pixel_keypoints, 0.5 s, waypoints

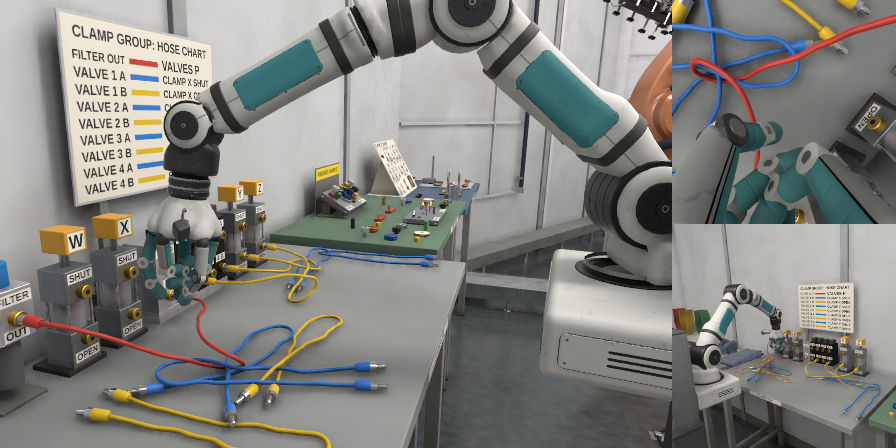R -240 105 773, -14 98 15, -74 -21 64, 23, tips 0 -16 146, -20 7 93, 15 22 147, -10 13 147, 12 4 124. Base. Camera 393, 1 -98 -22

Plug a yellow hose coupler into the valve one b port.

R392485594397597571375594545t500500500i500500501m500500500r500500500l500500500 B500500500
